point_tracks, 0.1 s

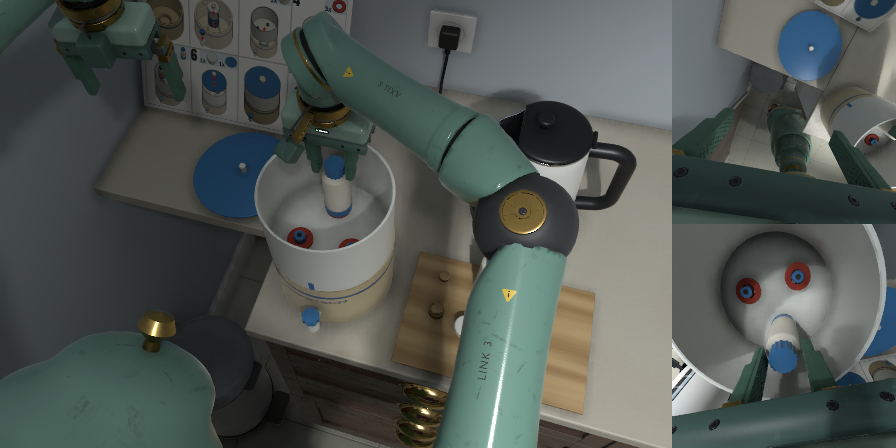R -3 -81 836, 6 51 86, -95 -24 21, 39. L -265 -180 780, 6 50 86, 99 9 -12, 110. Camera 919, -6 -50 -86
0: (326.3, 108.1, 0.733)
1: (352.8, 170.1, 0.830)
2: (313.0, 161.0, 0.842)
10: (96.7, 11.9, 0.676)
11: (181.0, 89.1, 0.772)
12: (87.4, 82.7, 0.788)

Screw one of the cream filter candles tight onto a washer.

0: (327.0, 107.7, 0.732)
1: (353.5, 161.6, 0.837)
2: (312.1, 168.3, 0.835)
10: (96.8, 12.0, 0.676)
11: (181.1, 89.1, 0.772)
12: (87.5, 82.7, 0.788)
